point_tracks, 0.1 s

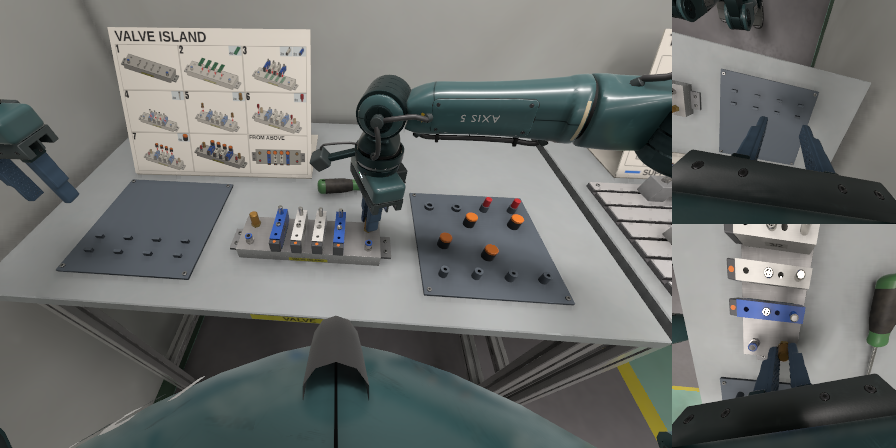R 61 -7 516, 0 67 74, -26 -72 65, 14. L -409 -46 408, 0 66 75, -100 -5 5, 45. Base. Head 0 48. Camera 427, 0 -67 -74
0: (376.1, 164.1, 0.427)
1: (372.0, 225.8, 0.505)
2: (365.6, 212.5, 0.527)
10: (-34.1, 109.9, 0.318)
11: (25.7, 189.5, 0.410)
12: (69.1, 191.7, 0.407)
base: (0.000, 0.000, 0.000)
head: (0.000, 0.838)

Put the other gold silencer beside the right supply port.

0: (376.2, 164.1, 0.427)
1: (371.3, 224.6, 0.507)
2: (366.4, 213.6, 0.525)
